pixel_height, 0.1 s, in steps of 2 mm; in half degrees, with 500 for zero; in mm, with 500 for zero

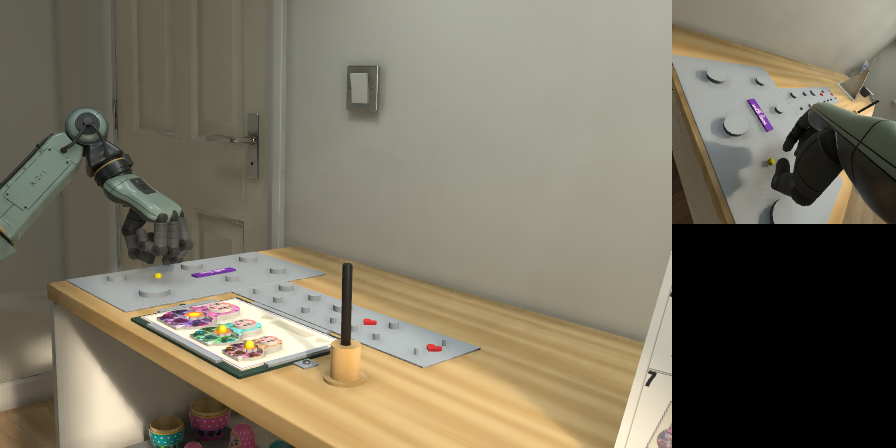R -306 312 1268, 1 100 -1, 95 -1 -32, 5, tips 22 39 129, 24 74 131, 8 52 89, -13 49 80. Camera 1140, 0 18 98, 100 -3 0

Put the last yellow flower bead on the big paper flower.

R156270408500500500501t500500500i500500500m500500499r500500500
